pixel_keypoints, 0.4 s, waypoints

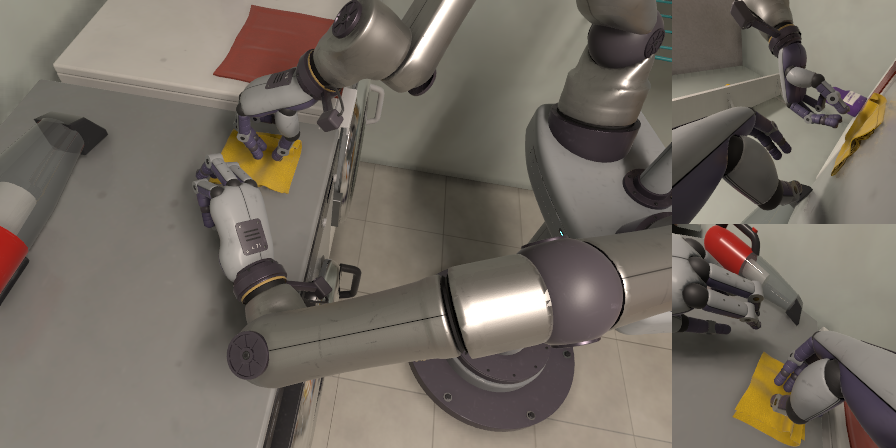R -105 -114 697, -12 55 83, -97 -25 3, 12, tips 17 37 136, 24 66 138, 5 66 138, -11 30 88. L -172 -41 629, -65 -31 70, -4 93 37, 40, tips 17 -23 137, 25 -80 138, 5 -80 138, -11 -31 88. Camera 574, 5 -56 -83

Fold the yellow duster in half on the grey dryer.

R437319490448413491427400495t500500500i500500500m500501500r500500500 L422493501379487502375422499t500501499i500500500m500500500r500500500
